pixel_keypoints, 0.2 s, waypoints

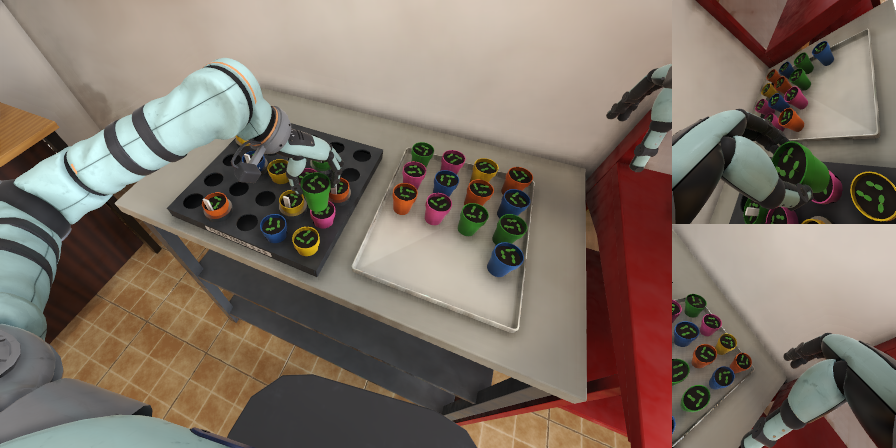R 363 -110 391, 2 58 81, 26 -79 56, 81, tips 13 -10 103, 18 89 104, 3 89 105. L -34 -66 527, 3 58 82, -94 30 -18, 44, tips 12 -11 104, 18 -67 105, 3 -67 105. Base. Head 15 50. Camera 550, -2 -58 -81

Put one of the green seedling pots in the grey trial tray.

R872212499800408500779332499 L440351511438445510466434506t500485498i499509499m500506499
